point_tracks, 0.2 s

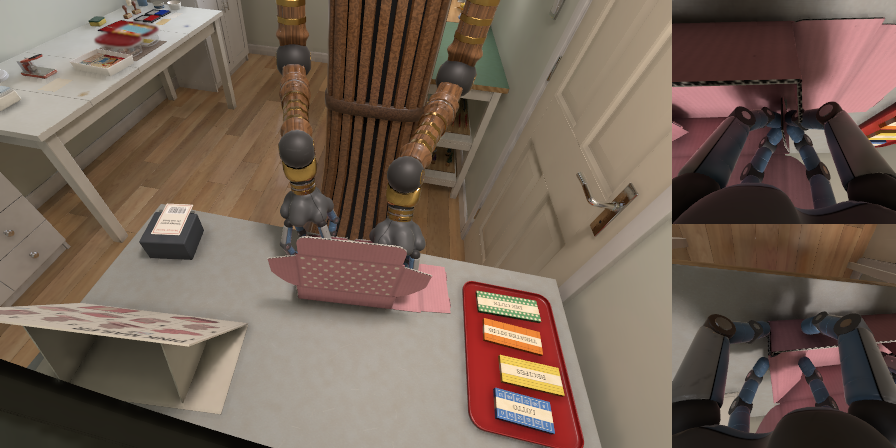R -62 61 877, 9 80 59, 62 42 -66, 67, tips 0 -41 179, 46 0 179, 1 46 179, -46 0 179. L 138 155 812, -6 94 33, 77 -16 61, 8, tips 0 15 174, 11 -3 174, -2 -13 175, -14 4 175. Base. Camera 751, 3 -66 -75
0: (306.3, 208.9, 0.805)
1: (303.4, 238.0, 0.905)
2: (321.9, 253.0, 0.848)
3: (0.000, -0.041, 0.179)
4: (0.046, 0.000, 0.179)
5: (0.001, 0.046, 0.179)
6: (-0.046, 0.000, 0.179)
10: (395.5, 240.6, 0.772)
11: (393.3, 282.9, 0.820)
12: (385.8, 286.1, 0.803)
13: (0.000, 0.015, 0.174)
14: (0.011, -0.003, 0.174)
15: (-0.002, -0.013, 0.175)
16: (-0.014, 0.004, 0.175)
base: (0.000, 0.000, 0.000)

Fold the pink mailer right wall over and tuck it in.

0: (305.3, 209.9, 0.801)
1: (302.7, 237.8, 0.903)
2: (320.2, 252.9, 0.850)
3: (0.000, -0.037, 0.179)
4: (0.045, 0.000, 0.179)
5: (0.000, 0.045, 0.179)
10: (395.7, 240.6, 0.771)
11: (395.8, 282.0, 0.825)
12: (383.3, 287.2, 0.796)
13: (0.000, 0.027, 0.176)
14: (0.025, -0.001, 0.176)
15: (-0.001, -0.025, 0.177)
16: (-0.026, 0.001, 0.177)
